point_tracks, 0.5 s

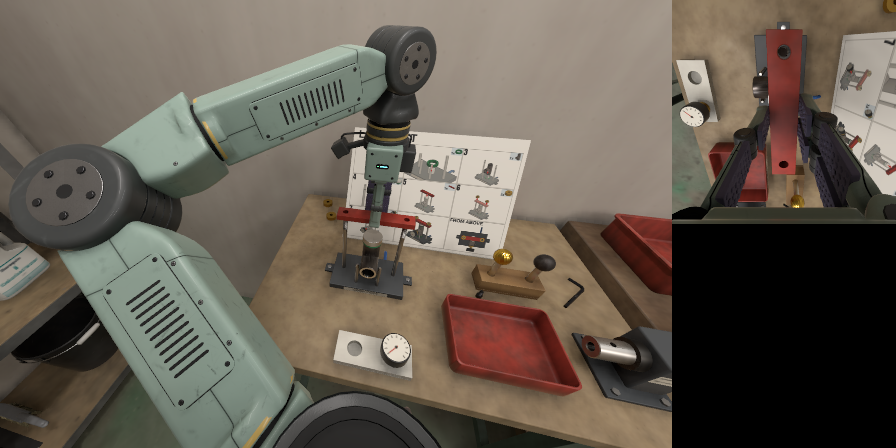R 78 -22 459, 0 75 66, 21 -65 73, 28. Base. Head 11 41. Camera 484, 0 -75 -66
0: (383.1, 153.6, 0.379)
1: (373.9, 219.5, 0.442)
2: (375.9, 204.5, 0.476)
base: (0.000, 0.000, 0.000)
head: (0.200, 0.721)

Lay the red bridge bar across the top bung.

0: (383.4, 156.4, 0.382)
1: (374.4, 217.2, 0.454)
2: (375.2, 210.9, 0.468)
